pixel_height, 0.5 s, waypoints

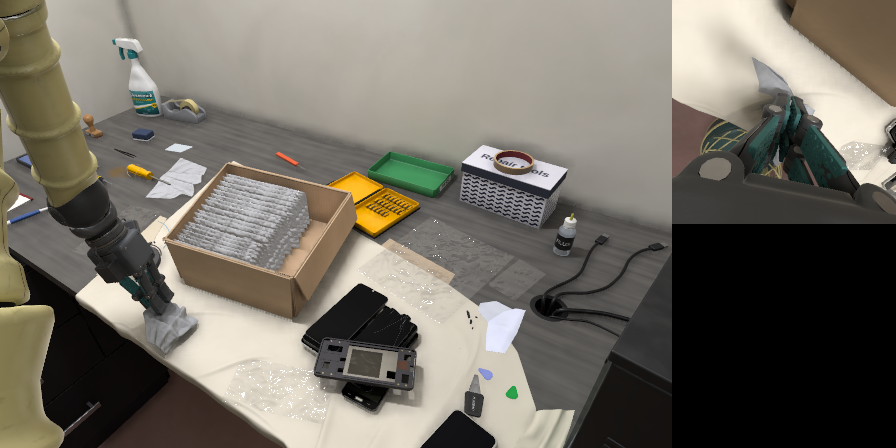R -361 609 599, 29 96 -3, 94 -29 -20, 2. Camera 667, -3 60 80, 100 5 0

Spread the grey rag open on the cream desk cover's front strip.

R147307025501497491498
